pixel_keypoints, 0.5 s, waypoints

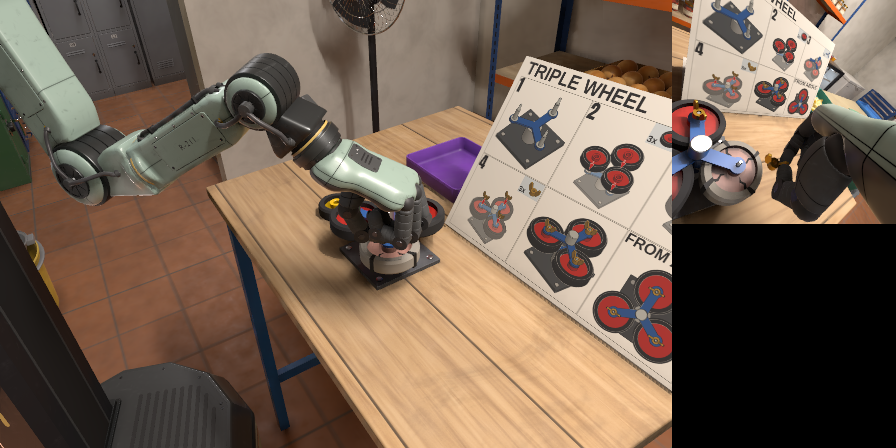R 74 28 696, 16 82 55, 95 2 -30, 0, tips 22 45 128, 25 63 130, 8 52 83, -13 49 74. Camera 1377, -9 -82 -57

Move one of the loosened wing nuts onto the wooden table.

R547520395547635407566642398t501504498i501495497m500501494r499501495
